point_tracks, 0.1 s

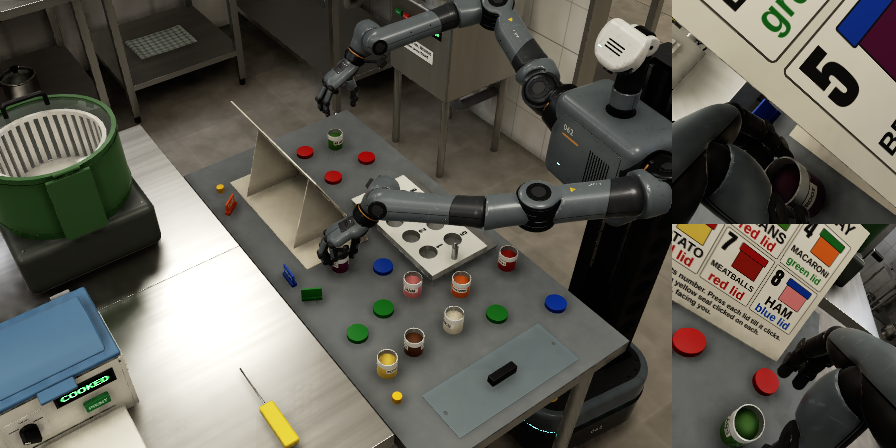R 10 -342 2127, 3 73 68, -90 31 -29, 70, tips 17 3 124, 28 90 124, 6 90 125, -13 40 67. L 11 79 1825, 3 73 69, 97 -18 15, 38, tips 17 -20 123, 26 -76 125, 6 -75 124, -13 -40 63. Base. Camera 1349, -3 -73 -68
0: (337.4, 69.2, 2.045)
1: (352.4, 101.2, 2.140)
2: (324.5, 109.4, 2.114)
3: (0.017, 0.003, 0.124)
4: (0.028, 0.090, 0.124)
5: (0.006, 0.090, 0.125)
6: (-0.013, 0.040, 0.067)
10: (338.1, 219.4, 1.743)
11: (350.7, 252.3, 1.829)
12: (328.1, 256.8, 1.821)
13: (0.017, -0.020, 0.123)
14: (0.026, -0.076, 0.125)
15: (0.006, -0.075, 0.124)
16: (-0.013, -0.040, 0.063)
base: (0.000, 0.000, 0.000)

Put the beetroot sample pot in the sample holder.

10: (338.1, 219.4, 1.743)
11: (347.9, 252.8, 1.828)
12: (331.0, 256.1, 1.822)
13: (0.017, -0.024, 0.123)
14: (0.026, -0.072, 0.125)
15: (0.006, -0.073, 0.124)
16: (-0.013, -0.040, 0.060)
